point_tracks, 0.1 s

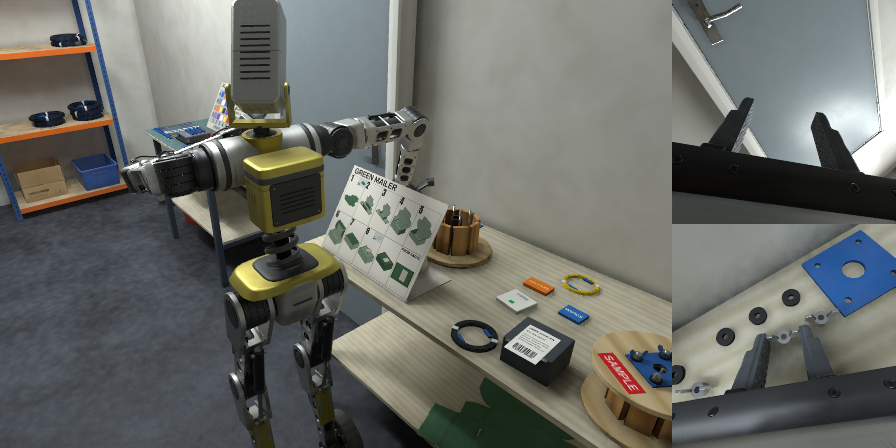R 384 -35 1813, 72 48 50, 30 42 -85, 33. L -218 -345 1597, 44 -42 79, -75 -66 7, 62. Base. Camera 1620, -2 -89 -46
0: (415.2, 198.0, 1.753)
1: (431.9, 211.1, 1.835)
2: (438.6, 216.7, 1.790)
10: (249.6, 130.3, 1.502)
11: (261.4, 113.0, 1.599)
12: (279.5, 128.8, 1.594)
base: (0.000, 0.000, 0.000)

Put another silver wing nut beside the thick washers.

0: (415.2, 198.0, 1.753)
1: (431.0, 210.4, 1.842)
2: (439.5, 217.6, 1.784)
10: (249.6, 130.3, 1.502)
11: (261.5, 113.0, 1.600)
12: (279.5, 128.8, 1.594)
